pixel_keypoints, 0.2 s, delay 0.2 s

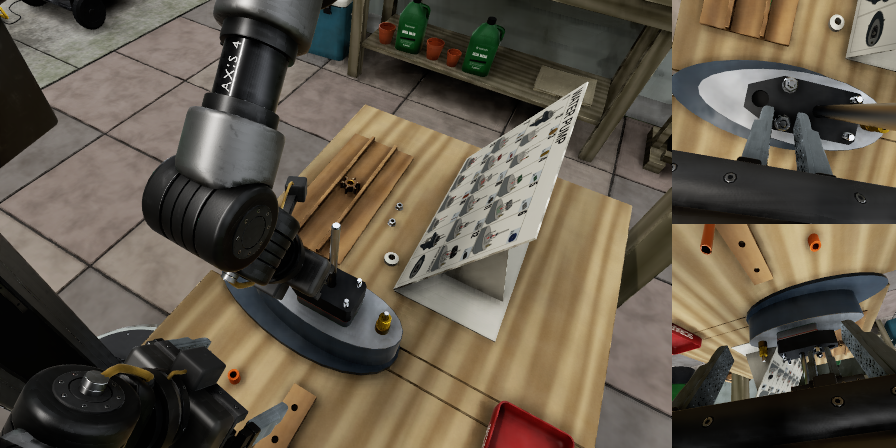R -111 173 467, 31 16 94, -80 -49 35, 110. L -47 73 608, 17 28 94, 87 41 -28, 22. Base. Camera 1468, 5 -63 -77

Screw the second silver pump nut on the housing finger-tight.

R323771499 L442547500472578505461569495 B500500500
